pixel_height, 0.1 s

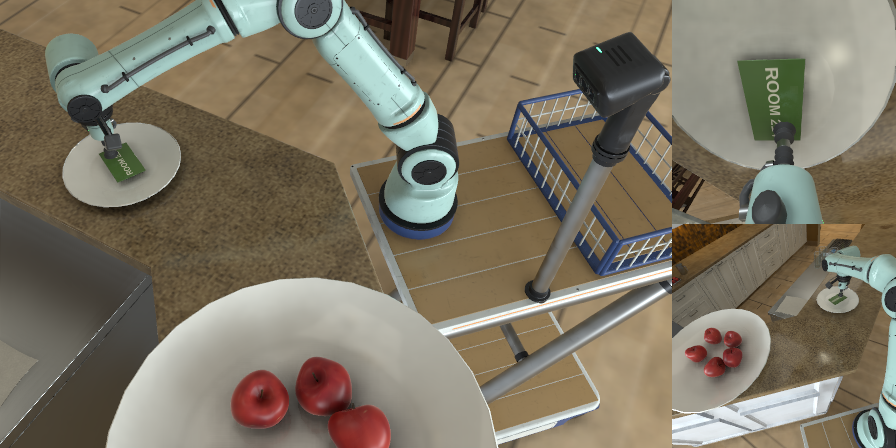R -408 800 779, 0 100 0, -68 0 -74, 0. Camera 817, 0 79 61, 100 0 0

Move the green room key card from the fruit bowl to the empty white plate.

R111155014500500500500
